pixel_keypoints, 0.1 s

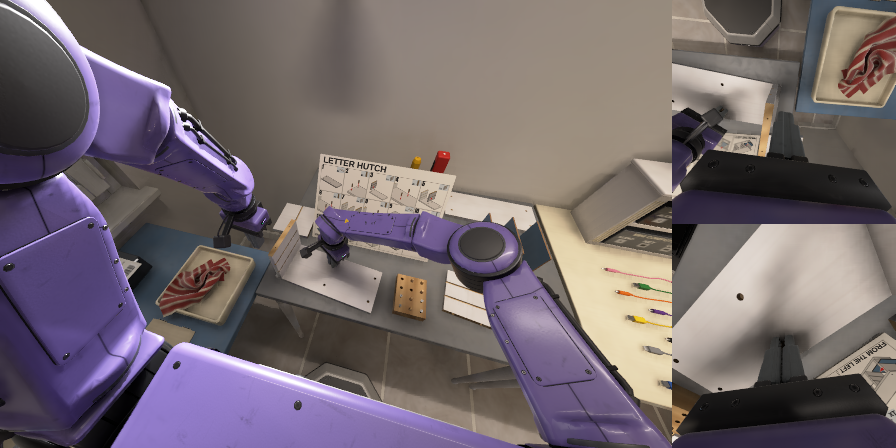R -8 126 747, 0 61 79, -64 -61 47, 6. L -204 46 585, 0 61 79, -94 -28 21, 0. Base. Head 14 52. Camera 698, 0 -62 -79

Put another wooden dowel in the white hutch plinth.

R496526504501562498493550507 L407480502 B500500500
